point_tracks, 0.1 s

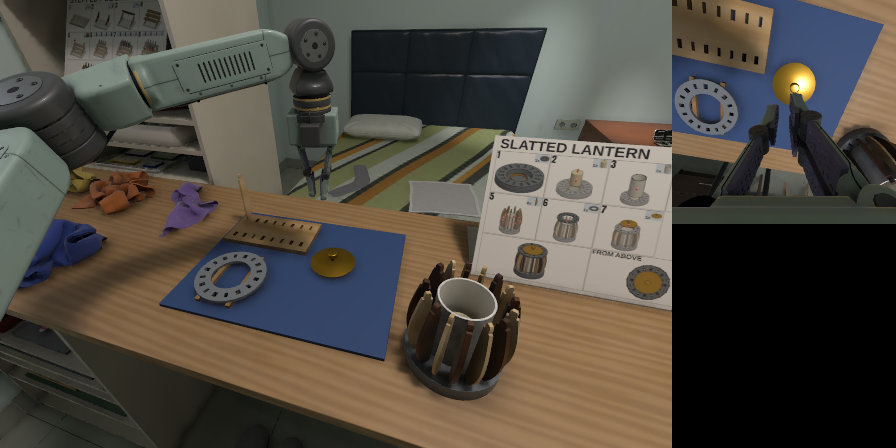R -35 -73 609, 3 82 57, 100 2 -8, 12. Base. Camera 1265, -2 -82 -57
0: (312.8, 125.5, 0.541)
1: (309.2, 186.1, 0.610)
2: (325.2, 186.2, 0.608)
base: (0.000, 0.000, 0.000)

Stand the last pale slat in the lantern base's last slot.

0: (287.6, 120.7, 0.575)
1: (286.6, 178.3, 0.646)
2: (301.5, 178.9, 0.641)
